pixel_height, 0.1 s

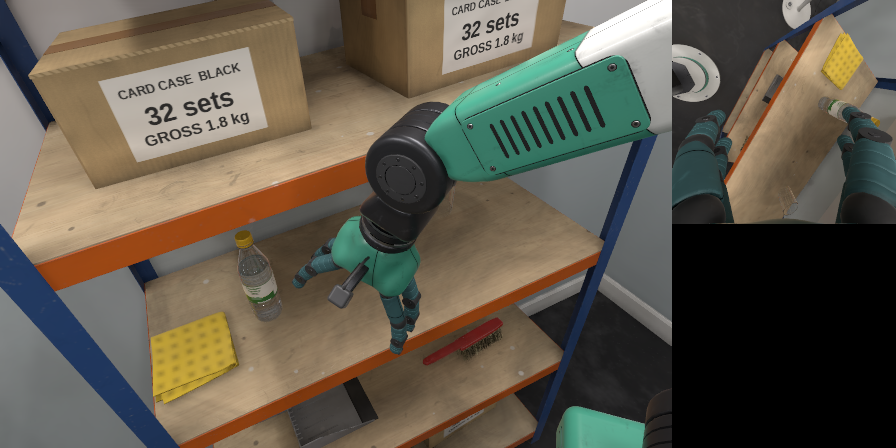R -28 418 360, -31 93 20, -79 -37 49, 126, tips 18 -74 147, 18 74 147, -18 74 147, -18 -74 147. Camera 691, -8 62 78, 99 12 0

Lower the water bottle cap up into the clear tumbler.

R340303273489538516500t500500500i500500500
